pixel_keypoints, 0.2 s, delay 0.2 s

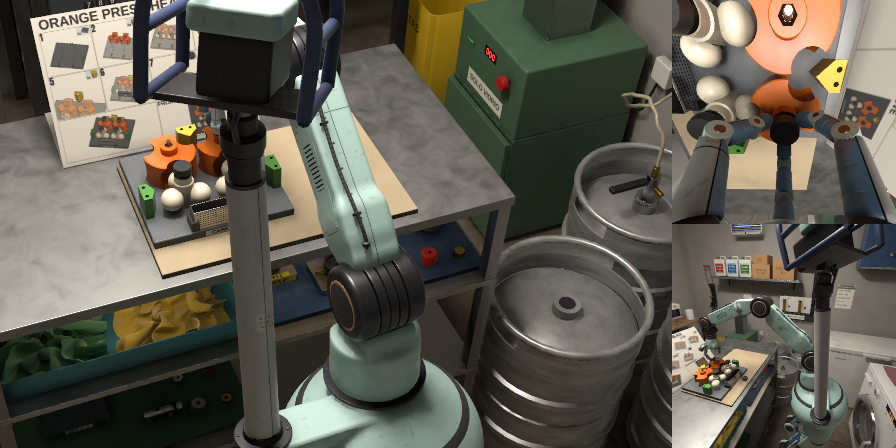R -224 -193 2113, -4 72 69, 10 -68 72, 30, tips 0 -23 146, 21 11 147, -20 12 146. Base. Camera 1444, 4 -73 -69

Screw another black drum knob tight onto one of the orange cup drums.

R385278500378357505394349495t500508497i486494494m510491495 B500500500
